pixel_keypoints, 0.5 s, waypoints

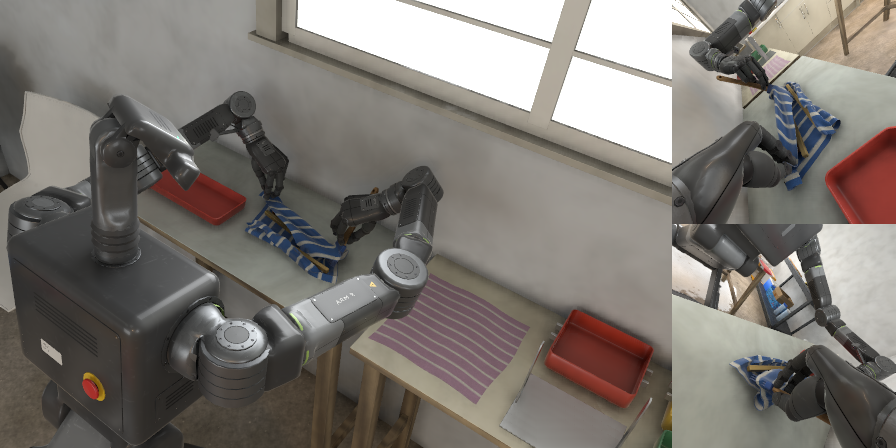R 21 34 1383, -34 58 74, -94 -14 -32, 3, tips 16 35 124, 23 53 124, 2 53 125, -10 43 56, -22 41 51. L -171 -80 1533, -1 80 61, -75 -41 52, 0, tips 13 -45 124, 25 -51 126, 7 -55 127, -10 -43 56, -22 -42 51. Base. Camera 1757, 7 -77 -64

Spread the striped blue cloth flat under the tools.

R525472502513523500506522503t504538479i496479489m503487493r500500500l500500500 L430390499430449500436454500t507462477i492523488m496524485r500500500l500500500 B500500500
